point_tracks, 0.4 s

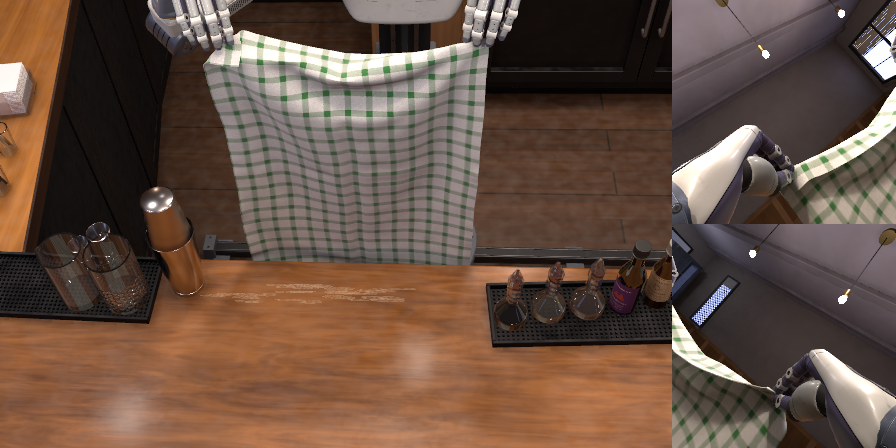R -172 -282 1286, 30 95 12, 20 7 -98, 0, tips 16 40 125, 23 51 126, 4 54 126, -13 47 122, -28 49 109. L 202 -279 1251, -28 94 18, 37 -6 93, 0, tips 15 -42 124, 20 -49 125, 4 -51 126, -13 -46 121, -27 -49 109. Base. Camera 2453, -7 -61 -79
0: (196.7, -40.2, 1.271)
1: (221.5, 38.5, 1.296)
2: (222.3, 36.6, 1.276)
3: (0.016, 0.040, 0.125)
4: (0.023, 0.051, 0.126)
5: (0.004, 0.054, 0.126)
6: (-0.013, 0.047, 0.122)
7: (-0.028, 0.049, 0.109)
10: (497.2, -47.2, 1.229)
11: (472.9, 34.9, 1.260)
12: (469.9, 33.0, 1.241)
13: (0.015, -0.042, 0.124)
14: (0.020, -0.049, 0.125)
15: (0.004, -0.051, 0.126)
16: (-0.013, -0.046, 0.121)
17: (-0.027, -0.049, 0.109)
base: (0.000, 0.000, 0.000)

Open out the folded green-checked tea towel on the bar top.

0: (195.2, -13.5, 1.237)
1: (216.0, 68.0, 1.257)
2: (215.9, 66.2, 1.237)
3: (0.017, 0.064, 0.115)
4: (0.020, 0.038, 0.121)
5: (0.005, 0.045, 0.122)
6: (-0.012, 0.047, 0.121)
7: (-0.028, 0.050, 0.109)
10: (495.2, -19.4, 1.196)
11: (474.6, 65.3, 1.221)
12: (472.4, 63.5, 1.202)
13: (0.018, -0.064, 0.115)
14: (0.020, -0.036, 0.119)
15: (0.005, -0.043, 0.122)
17: (-0.028, -0.050, 0.109)
